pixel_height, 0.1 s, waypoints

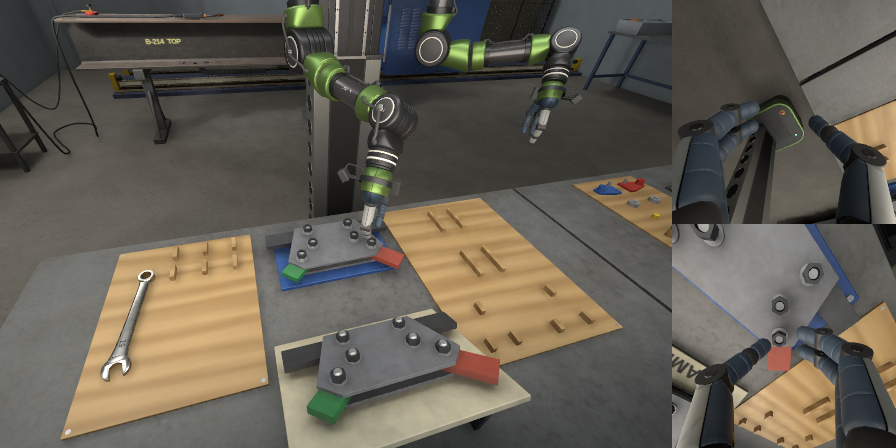R 95 451 544, 0 100 2, 37 -2 93, 28, tips 0 -23 146, 12 22 146, -12 22 147. L 603 375 911, -1 100 0, -30 0 -95, 55, tips 0 37 146, 12 -35 146, -12 -36 146. Base. Camera 537, 2 63 77, 100 -4 0

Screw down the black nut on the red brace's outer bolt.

R368228084501500499499t500500500i500501500m500500500 L529133164501500499501i500500500m500500500 B496506500
